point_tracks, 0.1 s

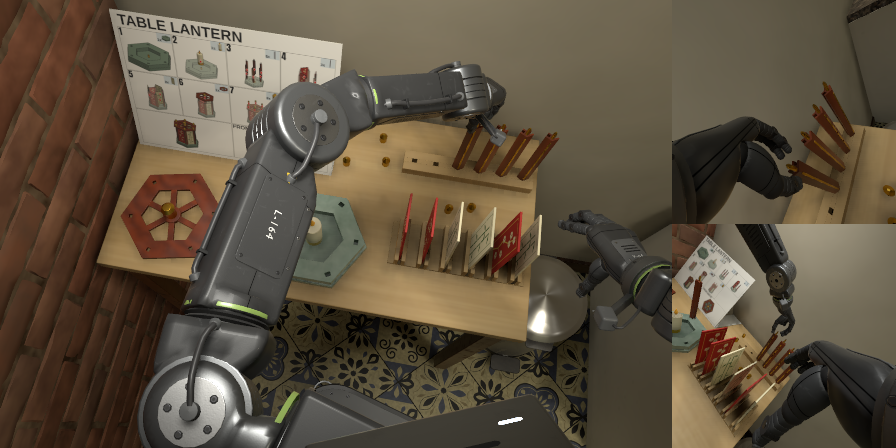R 340 47 785, -15 24 96, -13 -97 22, 81, tips 13 -10 103, 18 89 104, 3 90 105, -11 90 102, -24 88 86. L 255 -184 975, 0 35 94, -68 69 -26, 30, tips 13 -18 105, 20 -60 105, 6 -61 105, -8 -34 56, -18 -33 50. Base. Camera 1063, 0 -34 -94
0: (629.1, 238.2, 0.669)
1: (581.3, 291.2, 0.773)
2: (565.7, 221.9, 0.796)
3: (0.013, -0.010, 0.103)
4: (0.018, 0.089, 0.104)
5: (0.003, 0.090, 0.105)
6: (-0.011, 0.090, 0.102)
7: (-0.024, 0.088, 0.086)
10: (497.2, 78.8, 0.863)
11: (470.0, 128.3, 0.969)
12: (487.3, 110.2, 0.982)
13: (0.013, -0.018, 0.105)
14: (0.020, -0.060, 0.105)
15: (0.006, -0.061, 0.105)
16: (-0.008, -0.034, 0.056)
17: (-0.018, -0.033, 0.050)
base: (0.000, 0.000, 0.000)

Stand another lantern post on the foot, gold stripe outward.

0: (629.3, 238.1, 0.670)
1: (581.5, 291.2, 0.774)
2: (565.9, 222.0, 0.796)
5: (0.003, 0.089, 0.105)
10: (492.1, 88.8, 0.889)
11: (466.1, 135.8, 0.996)
12: (483.0, 118.0, 1.008)
base: (0.000, 0.000, -0.001)
